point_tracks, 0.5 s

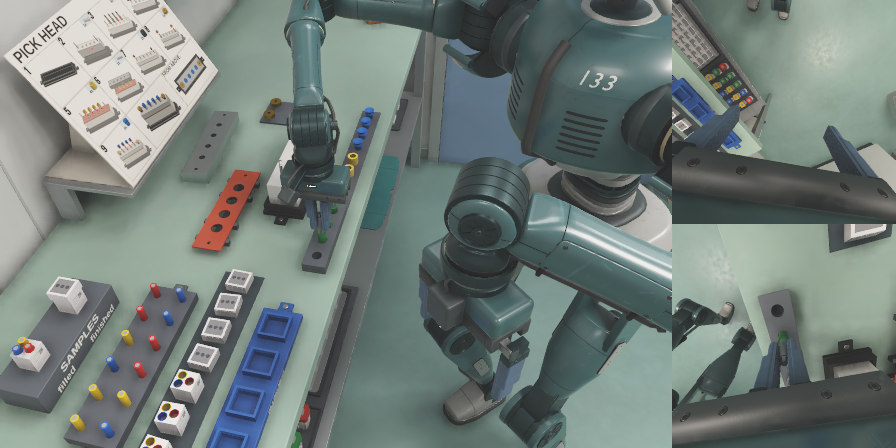R -29 -4 1090, 6 71 70, -97 -13 21, 11. L 138 131 649, 6 71 70, 51 59 -63, 110. Base. Camera 822, -6 -71 -70
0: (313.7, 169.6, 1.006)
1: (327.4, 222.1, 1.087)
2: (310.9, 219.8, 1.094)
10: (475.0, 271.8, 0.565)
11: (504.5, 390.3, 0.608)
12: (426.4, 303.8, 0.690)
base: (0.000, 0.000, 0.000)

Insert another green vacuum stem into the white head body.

0: (306.1, 117.9, 0.975)
1: (317.7, 175.5, 1.057)
2: (306.8, 174.2, 1.061)
10: (475.4, 271.7, 0.564)
11: (504.8, 390.2, 0.608)
12: (426.7, 303.7, 0.690)
